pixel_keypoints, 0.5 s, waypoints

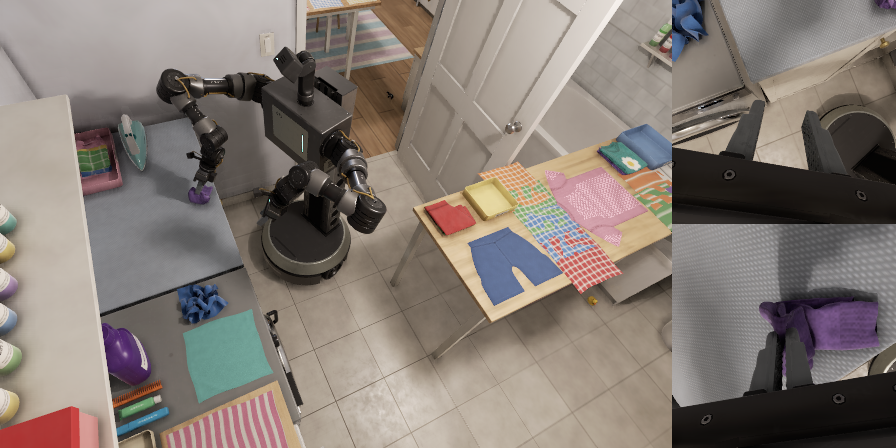R -591 -144 1637, -47 71 53, 10 -55 83, 6. L -272 -23 1399, -58 46 67, 13 -76 63, 38. Base. Camera 2238, 9 -56 -83

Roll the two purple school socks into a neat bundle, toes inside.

R373405528366443519367443513 L441465500 B500500500
